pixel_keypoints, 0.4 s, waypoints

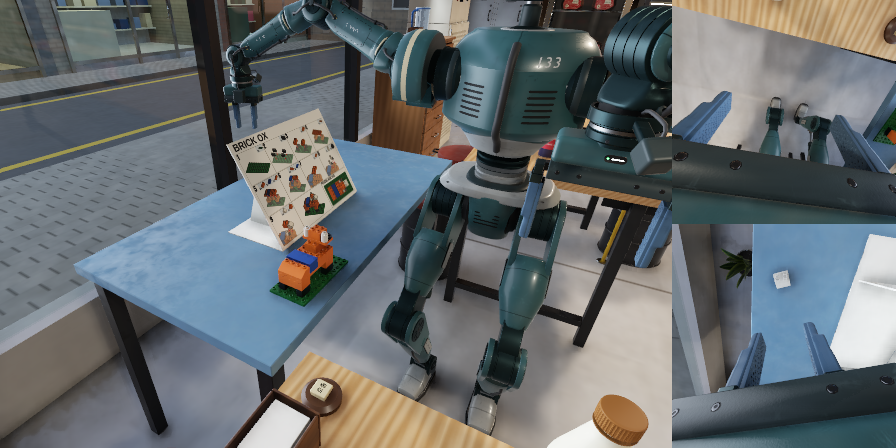R -292 -327 1273, 0 87 49, 99 8 -14, 43. L 288 18 456, 0 86 50, -86 -26 44, 110. Base. Camera 575, 0 -86 -50

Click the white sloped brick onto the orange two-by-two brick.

R415362585410410581428412582 L781373500
